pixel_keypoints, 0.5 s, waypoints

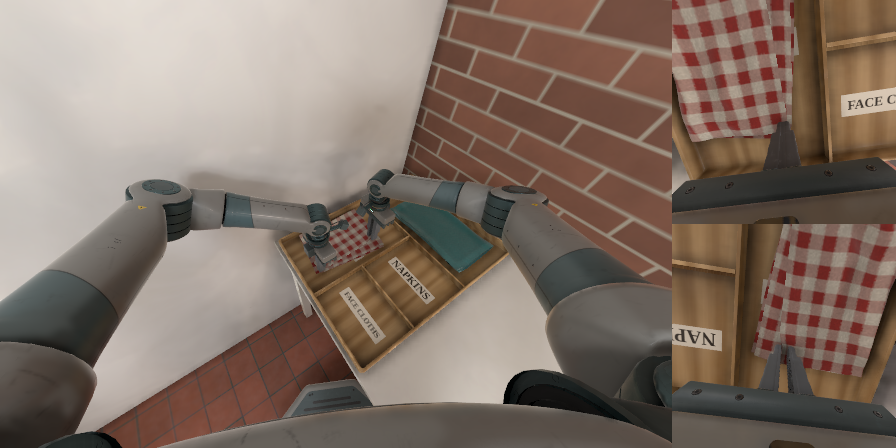R 140 41 937, 0 63 77, -56 -64 53, 12. L -52 152 851, 0 63 78, 55 65 -53, 0. Base. Head -7 51. Camera 1579, 0 -63 -78

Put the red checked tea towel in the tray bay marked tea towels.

R538483502535516506532510499 L482536502486567502483561502 B500500500
